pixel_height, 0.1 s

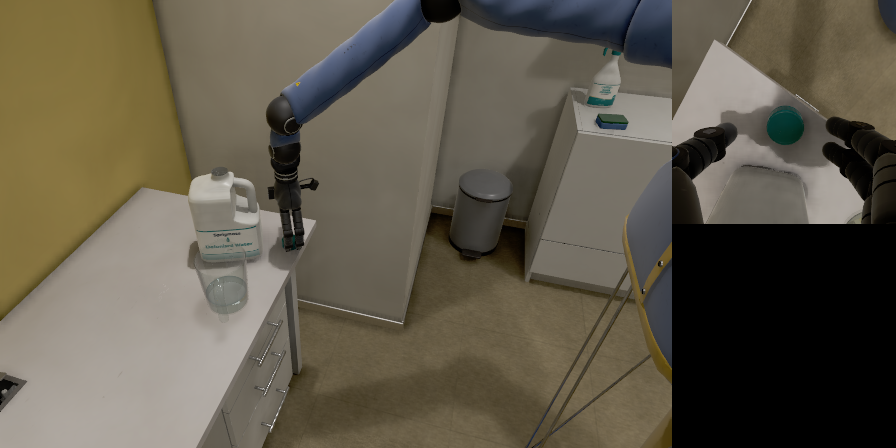R -128 874 1042, -2 100 -1, 27 0 -96, 95, tips 0 -63 177, 15 54 178, -15 55 178. Camera 923, 0 63 78, 100 0 0

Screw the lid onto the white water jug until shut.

R288235032500500499494t500500501i500497500m500497500
